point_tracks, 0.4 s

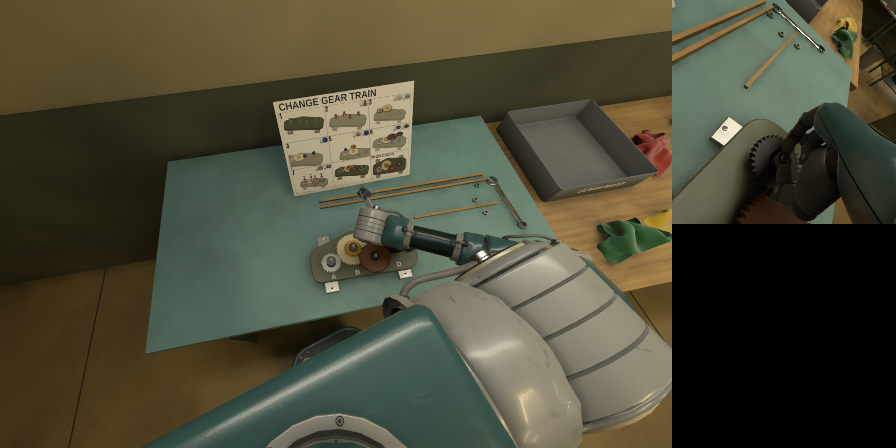R 175 53 759, 0 44 90, 96 -24 11, 5, tips 14 33 107, 18 61 108, 7 45 63, -10 43 56, -22 42 51. Base. Camera 1614, 0 -44 -90
0: (404.2, 223.2, 0.651)
1: (390.6, 242.2, 0.757)
2: (398.6, 240.1, 0.760)
3: (0.014, 0.033, 0.107)
4: (0.018, 0.061, 0.108)
5: (0.007, 0.045, 0.063)
6: (-0.010, 0.043, 0.056)
7: (-0.022, 0.042, 0.051)
base: (0.000, 0.000, 0.000)

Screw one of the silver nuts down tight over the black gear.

0: (404.3, 223.4, 0.652)
1: (389.4, 242.6, 0.757)
2: (399.6, 240.2, 0.761)
3: (0.013, 0.028, 0.107)
4: (0.017, 0.066, 0.108)
7: (-0.021, 0.042, 0.051)
